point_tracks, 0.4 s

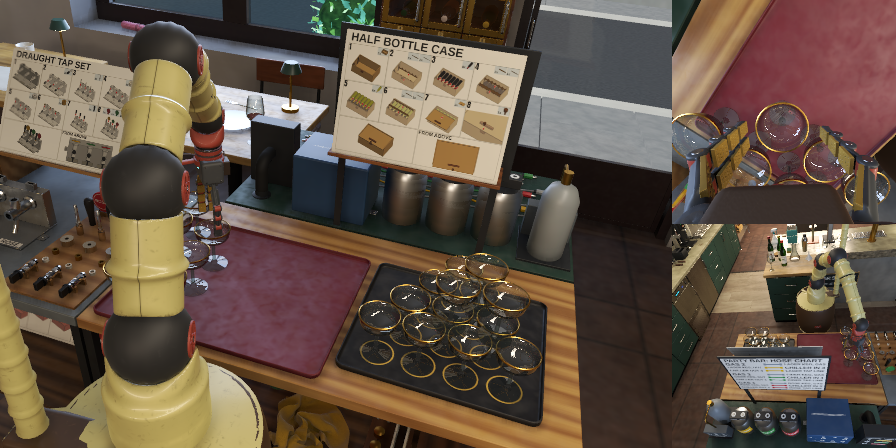R -310 -11 1456, -6 84 53, 38 51 -77, 110. Camera 944, 7 -84 -54
0: (208.9, 176.2, 1.392)
1: (206.0, 205.8, 1.506)
2: (217.4, 232.2, 1.406)

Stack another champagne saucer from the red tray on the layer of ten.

0: (207.7, 176.7, 1.394)
1: (204.6, 205.8, 1.508)
2: (216.0, 232.5, 1.409)
